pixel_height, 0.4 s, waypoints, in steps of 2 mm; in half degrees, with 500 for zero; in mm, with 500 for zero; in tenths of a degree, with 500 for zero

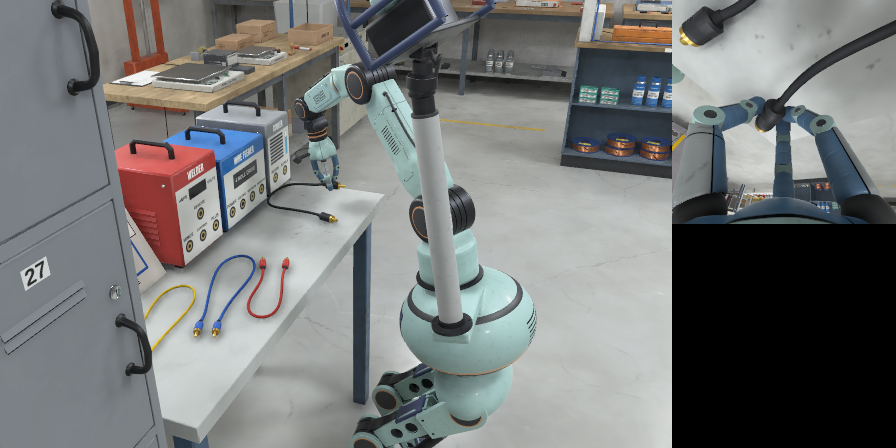R -29 764 1822, 21 98 -1, -6 3 100, 12, tips 0 -32 146, 4 2 146, -6 2 147. Base. Camera 1696, -1 45 89, 100 1 0

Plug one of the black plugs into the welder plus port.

R311178473500425514523t500532484i463479460m538479460
